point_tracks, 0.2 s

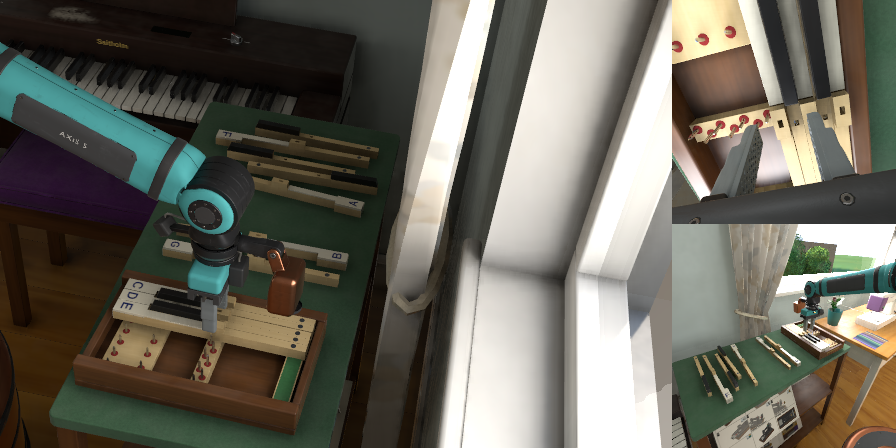R -179 131 1449, -9 76 65, 22 -62 75, 41. Camera 1137, 9 -76 -65
0: (215.0, 251.4, 1.372)
1: (207.5, 325.4, 1.426)
2: (220.2, 297.3, 1.472)

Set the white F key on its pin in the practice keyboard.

0: (221.1, 234.7, 1.388)
1: (211.3, 309.0, 1.442)
2: (227.8, 280.6, 1.490)
